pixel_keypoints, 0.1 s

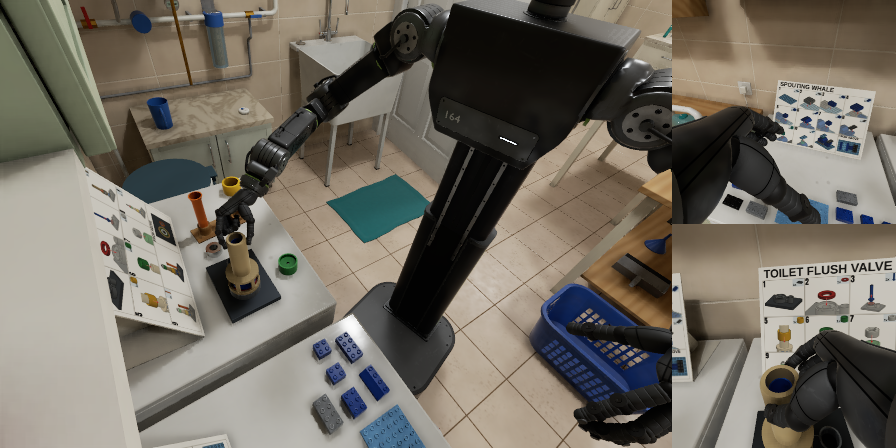R -214 39 691, 13 99 5, -96 14 -25, 21, tips 10 16 104, 13 63 105, 5 37 55, -8 34 50, -18 34 45. L 259 153 336, -66 32 68, 38 -64 66, 81, tips 13 10 103, 18 -89 104, 3 -90 105, -11 -90 102, -24 -88 86. Base. Camera 1581, 9 -69 -71

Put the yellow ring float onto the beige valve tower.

R409444509407527495396525510t505521495i503476493m500500499r500501499l500500499 L892717499740656499752793498 B500500500
